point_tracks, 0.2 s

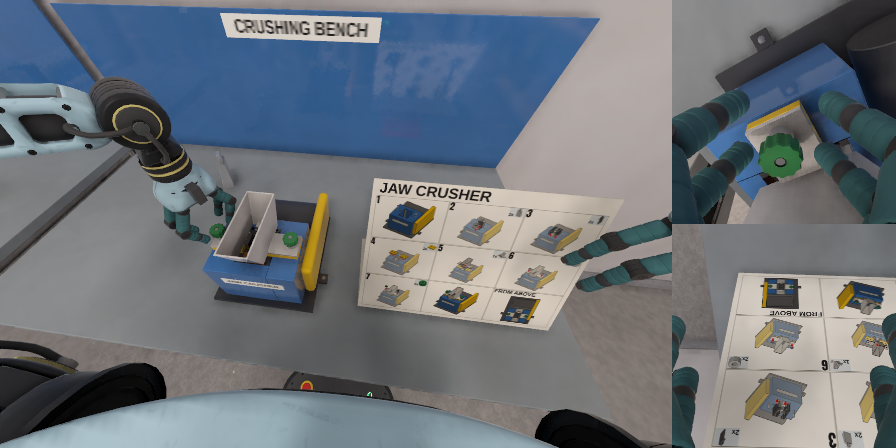R 387 65 289, 0 61 79, -100 -7 5, 112, tips 19 -66 131, 19 66 131, -19 66 131, -19 -66 131. L -251 -1 450, 0 61 80, 59 -64 49, 40, tips 19 28 131, 19 -28 131, -19 -28 131, -19 28 131. Camera 540, 0 -61 -79
0: (782.0, 213.9, 0.194)
1: (690.1, 277.7, 0.286)
2: (581.1, 269.4, 0.293)
3: (0.019, -0.066, 0.131)
4: (0.019, 0.066, 0.131)
5: (-0.019, 0.066, 0.131)
6: (-0.019, -0.066, 0.131)
10: (176.9, 176.5, 0.355)
11: (222.7, 213.3, 0.465)
12: (197.1, 232.5, 0.435)
13: (0.019, 0.028, 0.131)
14: (0.019, -0.028, 0.131)
15: (-0.019, -0.028, 0.131)
16: (-0.019, 0.028, 0.131)

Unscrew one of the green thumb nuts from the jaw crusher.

0: (782.3, 214.0, 0.194)
1: (690.1, 277.8, 0.286)
2: (581.2, 269.4, 0.293)
10: (179.3, 175.3, 0.357)
11: (226.1, 213.9, 0.464)
12: (197.3, 229.4, 0.440)
16: (-0.019, 0.029, 0.131)
